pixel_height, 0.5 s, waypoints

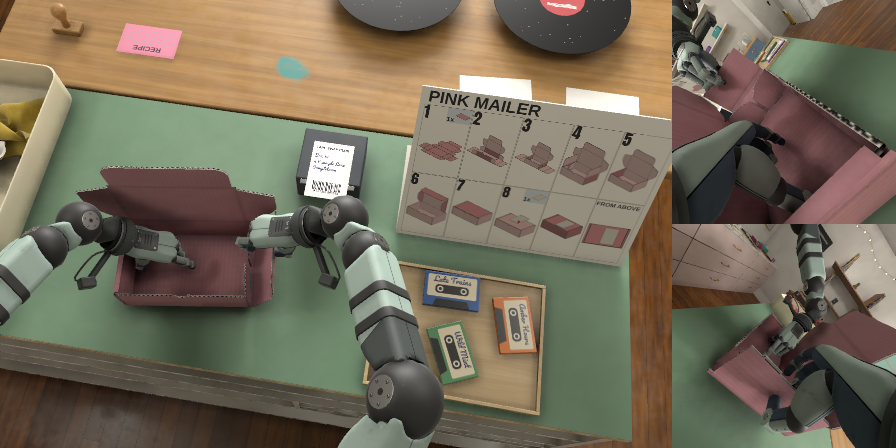R -117 998 364, -22 97 3, -97 -23 11, 19, tips 14 17 91, 14 61 92, 6 37 63, -8 33 56. L -300 1087 370, 2 100 1, -100 2 -1, 53, tips 18 7 103, 13 -81 106, 5 -37 62, -8 -33 56. Base. Camera 1100, 1 92 38, 100 -1 0

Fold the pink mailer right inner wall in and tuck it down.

R250247115500497500497t500503500i500500500m500500501r500500500 L169268000498500502497t500499501i501503500m500500501r500500500 B500500500
